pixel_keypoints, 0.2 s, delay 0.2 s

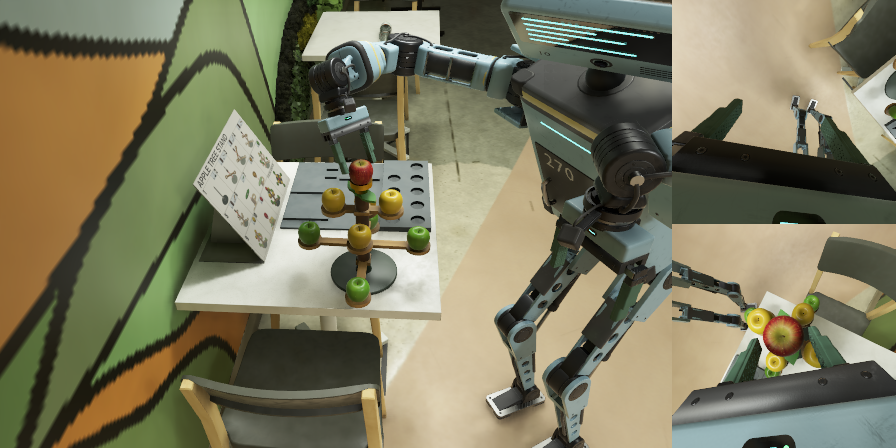R 51 -141 1280, 32 93 19, -83 38 -40, 67. L 361 86 789, 5 79 62, -39 -55 74, 110. Base. Camera 1749, -5 -79 -61

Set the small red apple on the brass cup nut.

R509283507544347511507368504 L769489500 B500500500
